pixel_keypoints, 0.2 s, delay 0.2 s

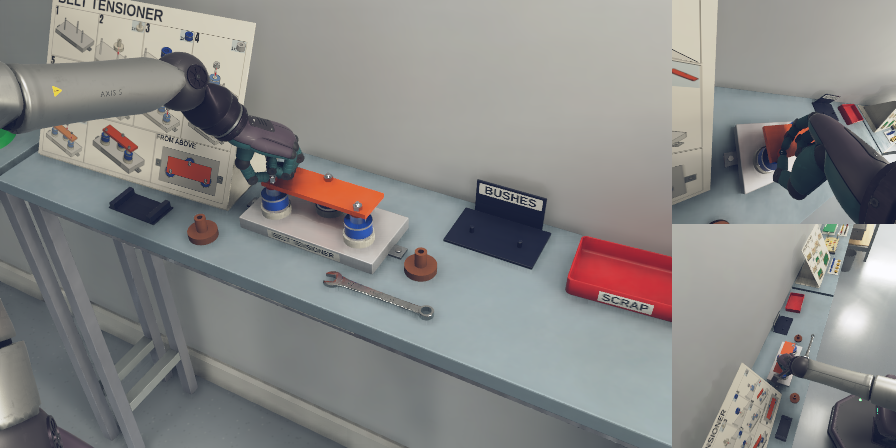R -95 -64 1150, 4 77 64, 95 -23 23, 2, tips 18 34 106, 20 58 108, 6 44 63, -10 41 57, -22 41 51. Base. Camera 1641, -6 -77 -64

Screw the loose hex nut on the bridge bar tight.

R427335502432433507441438496t501510495i501489494m500500499r500502499l500501500
